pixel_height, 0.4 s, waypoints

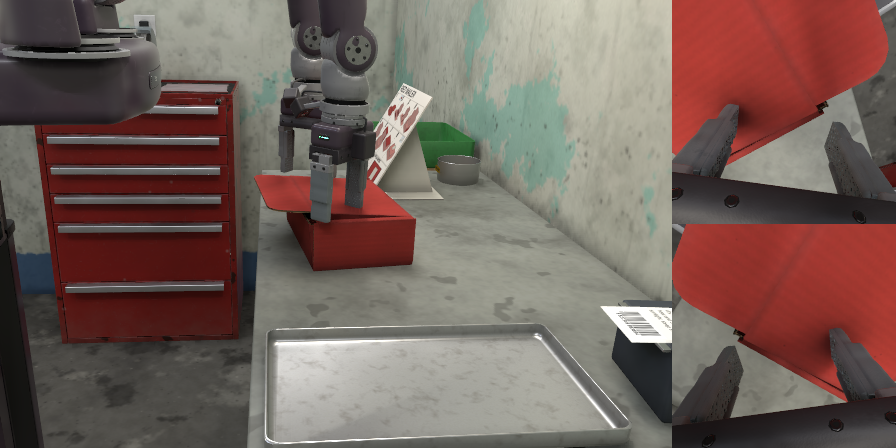R 11 263 862, -3 100 1, 54 1 84, 80. L -42 258 1068, -2 100 -2, -88 0 48, 80. Base. Camera 358, 1 32 95, 100 -3 0

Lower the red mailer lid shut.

R337205095500500500500 L318151132489534483514 B500500500
